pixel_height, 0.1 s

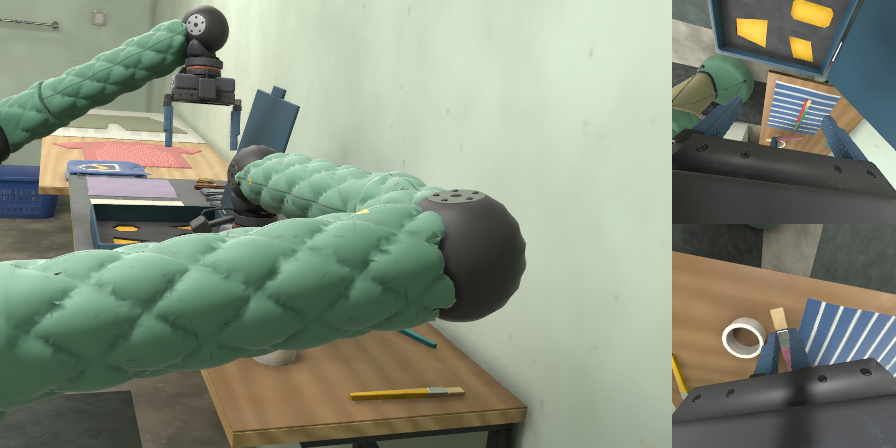R -92 421 1100, 0 100 0, -68 0 74, 15. L -228 224 1416, 7 98 -20, 94 0 33, 110. Camera 476, 3 24 97, 99 -11 0

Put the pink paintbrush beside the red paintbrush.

R248304054500519500498 L201142252
